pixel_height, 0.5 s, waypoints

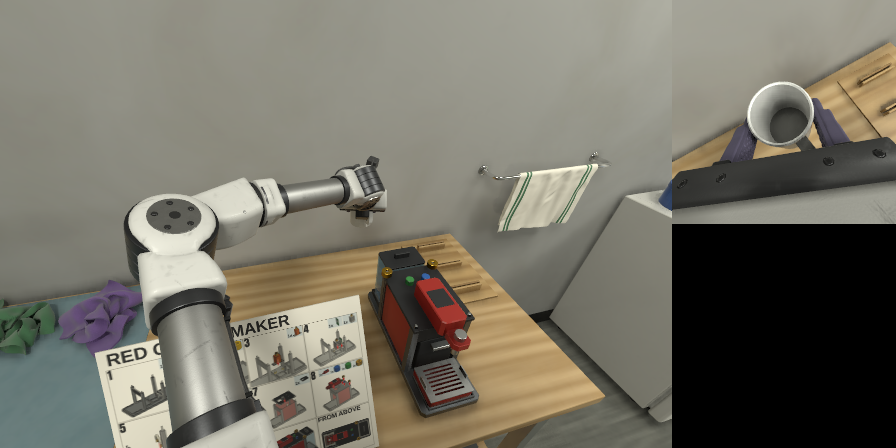R 70 427 696, 5 68 73, 100 0 -7, 59. Base. Camera 680, 0 57 82, 100 0 0

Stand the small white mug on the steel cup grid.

R399237281500488500491
